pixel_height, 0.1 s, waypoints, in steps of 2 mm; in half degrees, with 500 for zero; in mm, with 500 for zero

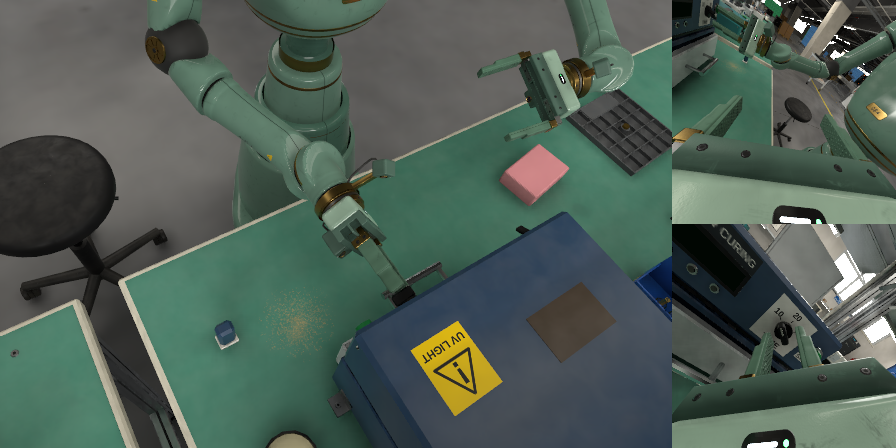R 147 560 249, 54 0 -84, -43 -86 -27, 32. L 343 542 581, -92 16 -35, -38 -32 87, 110. Camera 1530, 10 85 51, 99 -12 0

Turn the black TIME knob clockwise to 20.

R398287485500501501500 L498102494
